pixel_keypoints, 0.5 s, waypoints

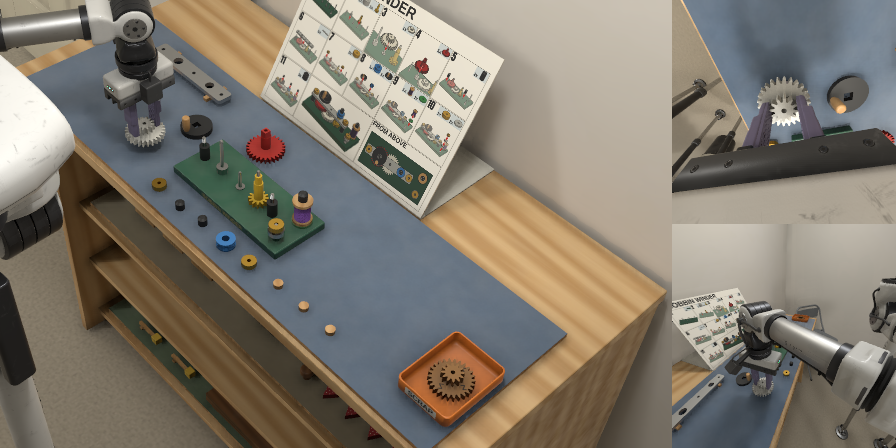R -333 -175 1776, -5 69 72, 73 -47 49, 33. Base. Camera 1235, 5 -69 -72

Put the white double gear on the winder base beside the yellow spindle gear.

R308218466302315468325298467
